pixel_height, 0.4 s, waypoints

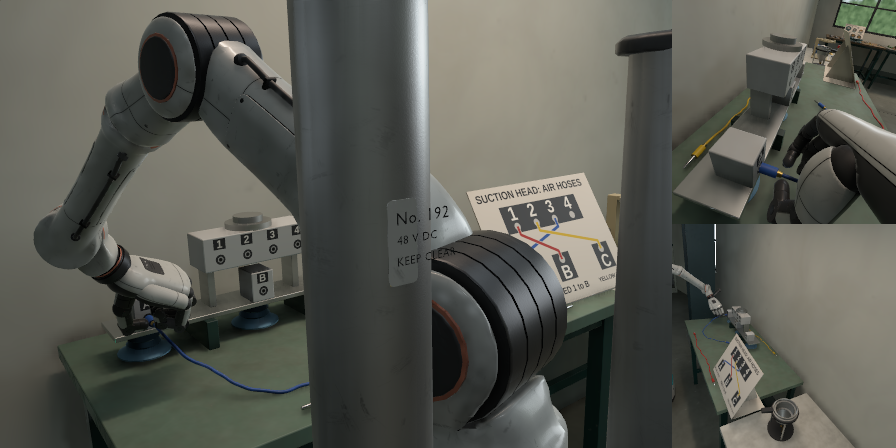R -351 404 1024, -22 90 36, 84 -1 54, 10, tips 24 45 154, 25 89 156, 9 63 102, -14 57 92, -31 56 82. Base. Camera 490, -1 21 98, 100 4 0

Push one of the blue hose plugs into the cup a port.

R155327086500500500497t500503500i500497500m499499503r500500502l501499503 B500500500
